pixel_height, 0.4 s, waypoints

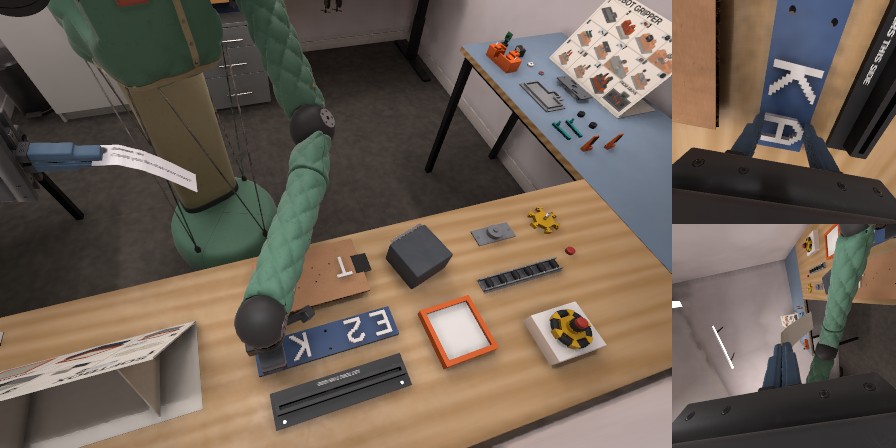R -305 338 329, 94 20 28, -20 98 -6, 0. L -103 796 197, 0 100 0, 29 0 -96, 54. Camera 823, 3 83 56, 100 -4 0

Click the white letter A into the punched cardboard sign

R091155486500500500501 L273350040500500500490
